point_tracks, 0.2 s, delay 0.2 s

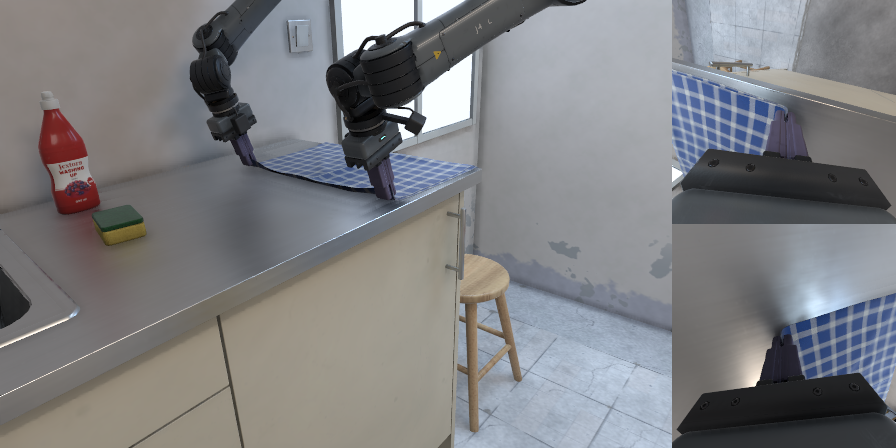R -208 -154 1117, 28 78 56, 66 -58 49, 3. L 87 -60 839, 28 78 55, -65 58 -49, 3. Base. Camera 1203, -7 -92 -38
0: (226.6, 111.5, 1.050)
1: (243.5, 160.4, 1.111)
2: (250.8, 155.4, 1.123)
10: (367.7, 128.8, 0.772)
11: (380.3, 192.8, 0.833)
12: (388.0, 185.8, 0.844)
base: (0.000, 0.000, 0.000)

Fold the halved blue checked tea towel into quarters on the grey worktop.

0: (224.7, 111.2, 1.045)
1: (239.5, 161.6, 1.103)
2: (248.1, 156.3, 1.116)
10: (366.1, 127.7, 0.768)
11: (375.9, 193.8, 0.826)
12: (384.8, 186.3, 0.840)
